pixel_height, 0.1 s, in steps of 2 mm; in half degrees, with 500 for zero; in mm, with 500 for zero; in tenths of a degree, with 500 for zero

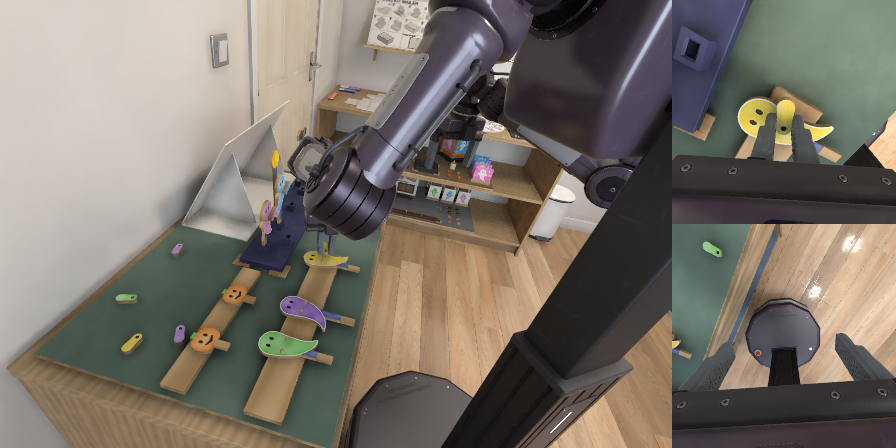R 337 344 826, 0 100 0, 94 0 33, 110. L 33 538 661, 0 100 0, 98 0 21, 16. Base. Camera 1383, 6 57 82, 99 -11 0

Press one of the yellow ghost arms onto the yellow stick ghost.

R447161520500500500500 L324249421500500500485 B500500500
